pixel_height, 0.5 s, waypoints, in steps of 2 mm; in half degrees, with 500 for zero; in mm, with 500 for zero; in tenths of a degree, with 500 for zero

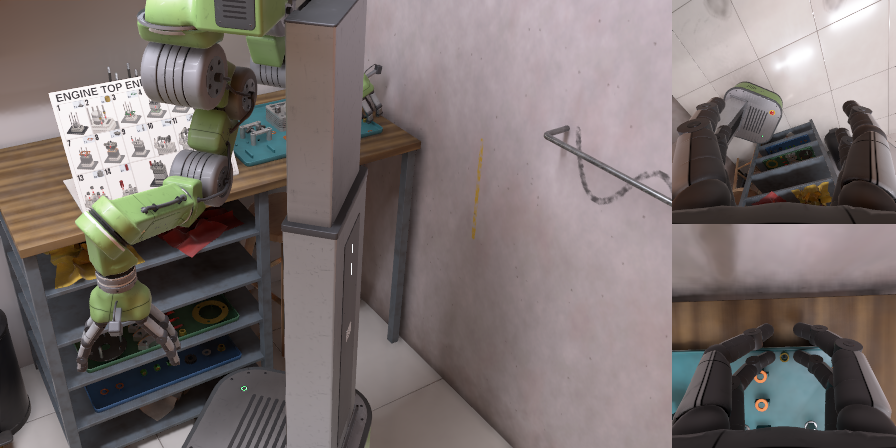R 127 955 2117, 35 91 21, 52 0 -86, 21, tips 18 -19 146, 18 18 147, -18 19 146, -18 -19 146. L -323 857 919, 0 100 0, -99 0 -13, 126, tips 18 74 147, 18 -74 147, -18 -74 147, -18 74 147. Base. Camera 1782, 1 54 84, 100 -2 0

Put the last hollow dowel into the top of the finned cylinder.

R368114412500499500493t500504500i500495500m500494500r500504500 L129353462 B500500500
